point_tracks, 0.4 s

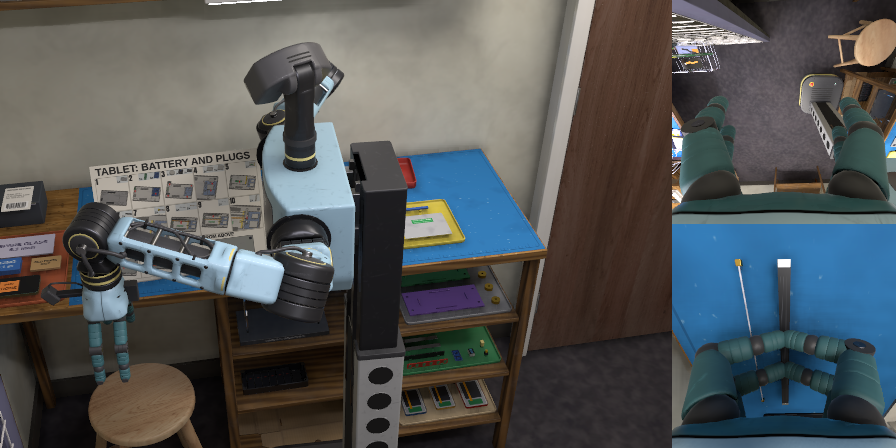R -168 -105 2490, -1 81 58, 18 58 -80, 0, tips 19 -5 108, 19 5 109, -19 5 109, -19 -5 108. L -349 191 1333, -1 81 59, -13 -58 80, 112, tips 19 66 131, 19 -66 131, -19 -66 131, -19 66 131. Base. Camera 2227, 1 -81 -59
0: (276.7, 152.6, 2.420)
1: (277.6, 185.7, 2.498)
2: (278.5, 189.4, 2.482)
3: (0.019, -0.005, 0.108)
4: (0.019, 0.005, 0.109)
5: (-0.019, 0.005, 0.109)
6: (-0.019, -0.005, 0.108)
10: (102.7, 285.4, 1.263)
11: (117.6, 315.5, 1.386)
12: (111.4, 373.6, 1.280)
13: (0.019, 0.066, 0.131)
14: (0.019, -0.066, 0.131)
15: (-0.019, -0.066, 0.131)
16: (-0.019, 0.066, 0.131)
base: (0.000, 0.000, 0.000)

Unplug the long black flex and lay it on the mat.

0: (276.6, 153.5, 2.421)
1: (277.7, 186.5, 2.499)
2: (278.5, 190.2, 2.483)
3: (0.019, 0.004, 0.101)
4: (0.019, -0.011, 0.094)
5: (-0.019, -0.010, 0.094)
6: (-0.019, 0.010, 0.095)
